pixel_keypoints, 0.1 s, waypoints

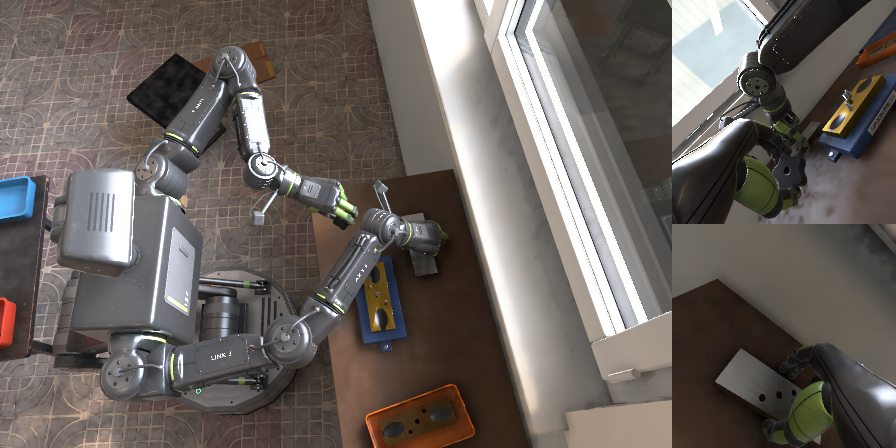R 204 46 1202, 6 37 93, 99 -17 0, 63, tips 15 9 124, 24 87 125, 6 87 125, -10 40 66, -21 39 59. L 15 -15 1163, 54 40 74, -78 -8 62, 36, tips 14 -21 124, 24 -75 125, 6 -70 125, -10 -43 56, -22 -42 51. Base. Camera 1158, -7 -39 -92

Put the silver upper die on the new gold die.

R587501506563533505599524505t500498500i500498500m500498500r500500501l500500500 L476455500499488496512490505t502479495i497514497m501507498r500500500l500500500 B500501500
